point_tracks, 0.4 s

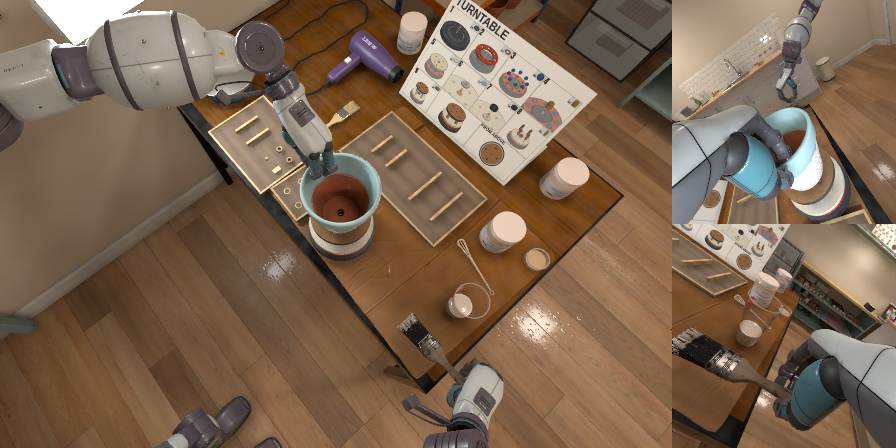R 272 342 794, 5 32 95, 77 -62 17, 14, tips 22 43 152, 34 77 154, 9 77 153. L -45 -121 788, 11 43 90, -69 -62 38, 0, tips 22 -48 152, 34 -67 154, 10 -67 154. Base. Camera 1695, -1 -34 -94
0: (479.5, 388.4, 0.681)
1: (456.2, 388.3, 0.791)
2: (467.5, 377.3, 0.797)
3: (0.022, 0.043, 0.152)
4: (0.034, 0.077, 0.154)
5: (0.009, 0.077, 0.153)
10: (303.4, 128.9, 0.681)
11: (310.7, 163.5, 0.792)
12: (316.9, 168.7, 0.784)
13: (0.022, -0.048, 0.152)
14: (0.034, -0.067, 0.154)
15: (0.010, -0.067, 0.154)
base: (0.000, 0.000, 0.000)

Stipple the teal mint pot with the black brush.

0: (474.4, 387.7, 0.638)
1: (457.7, 378.9, 0.753)
2: (465.0, 372.3, 0.754)
3: (0.024, 0.059, 0.146)
4: (0.032, 0.068, 0.151)
5: (0.008, 0.068, 0.150)
10: (303.4, 129.2, 0.681)
11: (310.6, 163.6, 0.793)
12: (316.9, 168.9, 0.785)
13: (0.023, -0.071, 0.143)
14: (0.032, -0.057, 0.150)
15: (0.008, -0.055, 0.147)
